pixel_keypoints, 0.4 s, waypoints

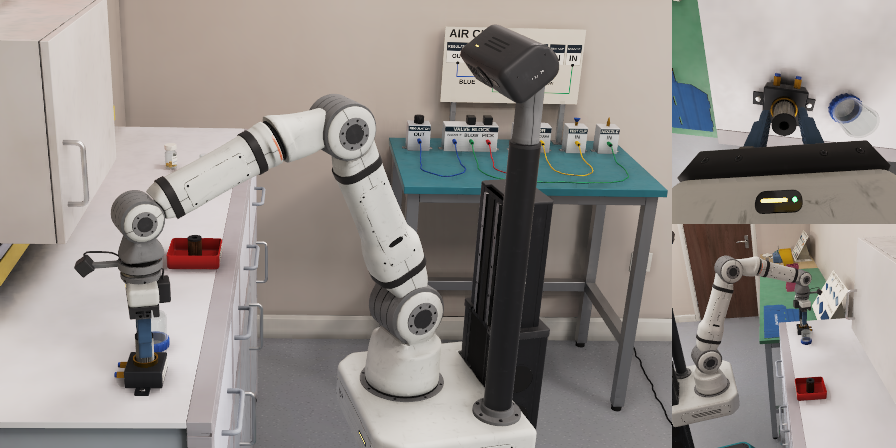R -316 196 1543, -3 93 37, -26 -36 90, 38. Camera 825, 3 -93 -37

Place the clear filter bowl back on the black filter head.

R305571498310684497308658500
